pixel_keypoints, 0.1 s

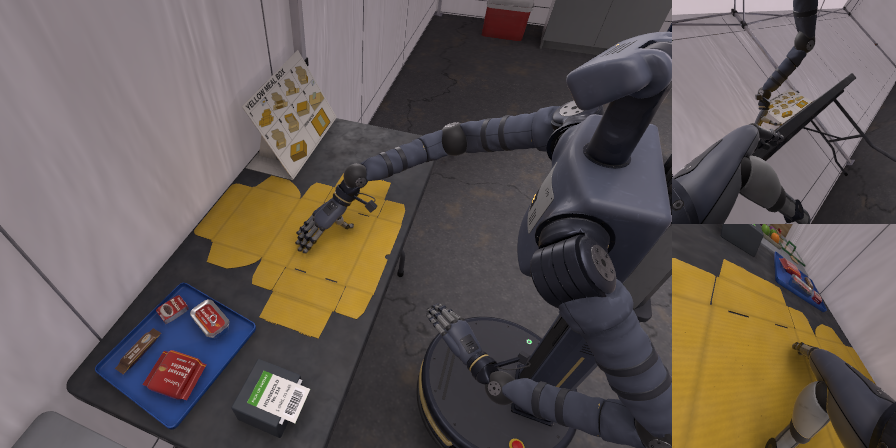R -22 49 1315, 0 68 73, -84 40 -38, 96, tips 15 -36 106, 25 136 106, 4 142 114, -16 138 105, -31 125 83. L 297 279 1165, -30 2 95, 35 93 9, 96, tips 15 12 123, 21 -106 124, 4 -106 125, -13 -107 122, -28 -104 102. Base. Camera 1759, -3 -68 -73

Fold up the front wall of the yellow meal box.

R492482501507511501476535502t500500500i500499500m500504495r500500500l500500500 L634666500t500500500i500500500m500500500 B500500500
